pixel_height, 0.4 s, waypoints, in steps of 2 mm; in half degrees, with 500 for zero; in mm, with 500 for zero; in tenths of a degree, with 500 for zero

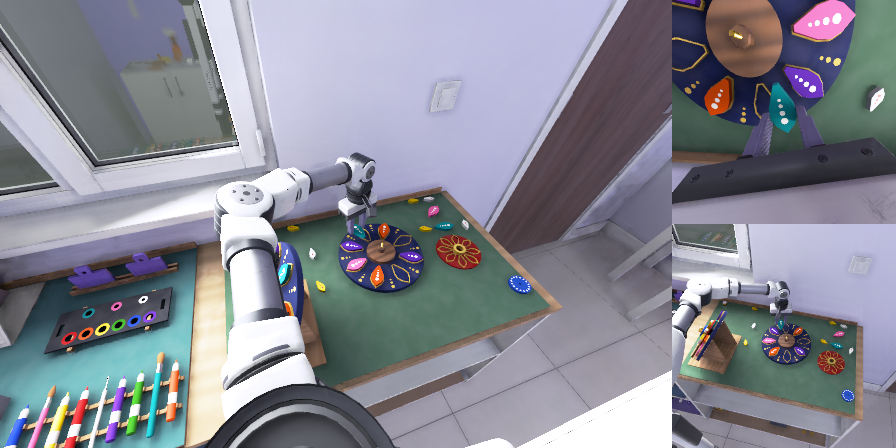R 65 611 597, 0 100 -1, -82 0 -57, 35. Base. Camera 1438, 0 71 71, 100 0 0

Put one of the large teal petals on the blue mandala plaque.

R361226405501506500490
